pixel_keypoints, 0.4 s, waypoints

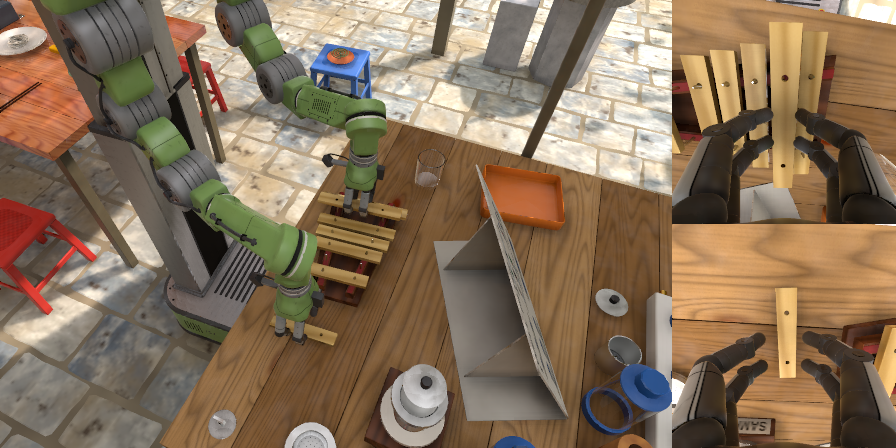R -73 199 910, 0 61 79, 32 -75 58, 40, tips 18 -28 147, 18 28 147, -18 28 147, -18 -28 147. L 57 -49 1065, 0 61 79, 29 -76 58, 23, tips 19 19 146, 18 -20 146, -18 -19 146, -18 20 146. Base. Camera 895, 0 -62 -79

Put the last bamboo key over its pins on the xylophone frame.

R459600501457665498470622502i500500500m500500500r500500500 L525417500524465495521477503t500490497i500515495m500515495r500486495 B500500500
